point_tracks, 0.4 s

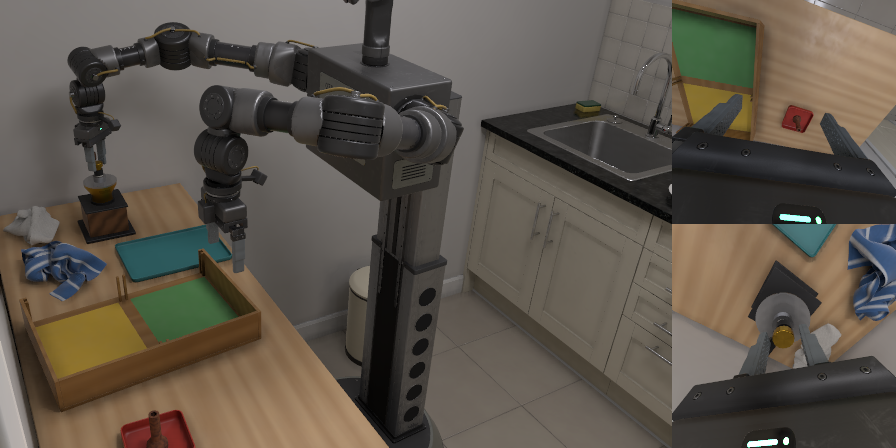R -673 -171 1877, -5 87 49, -24 47 -85, 42. L -214 52 1288, -4 87 49, 52 44 -73, 110. Base. Camera 1010, 5 -87 -49
0: (90.7, 122.1, 1.818)
1: (102.0, 158.1, 1.903)
2: (90.0, 166.6, 1.850)
10: (222.1, 194.6, 1.230)
11: (238.5, 266.2, 1.240)
12: (211.5, 234.9, 1.336)
base: (0.000, 0.000, 0.000)

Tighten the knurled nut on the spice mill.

0: (90.4, 120.9, 1.815)
1: (103.6, 155.7, 1.908)
2: (87.8, 166.7, 1.840)
10: (222.3, 194.6, 1.229)
11: (238.6, 266.3, 1.240)
12: (211.5, 234.9, 1.335)
